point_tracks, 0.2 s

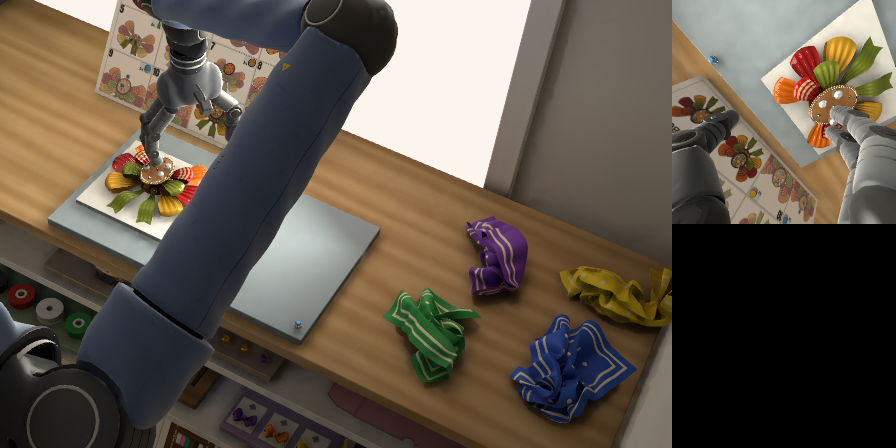R -253 -145 1924, -6 67 74, -92 25 -30, 120, tips 0 -72 177, 15 70 178, -15 71 179. Camera 1416, 8 -68 -73
0: (188.8, 88.9, 1.836)
1: (229.3, 131.9, 1.945)
2: (153.2, 149.6, 1.904)
3: (0.000, -0.072, 0.177)
4: (0.015, 0.070, 0.178)
5: (-0.015, 0.071, 0.179)

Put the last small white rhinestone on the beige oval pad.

0: (188.8, 89.9, 1.837)
1: (229.2, 132.8, 1.947)
2: (153.2, 150.5, 1.905)
4: (0.015, 0.071, 0.178)
5: (-0.015, 0.070, 0.178)
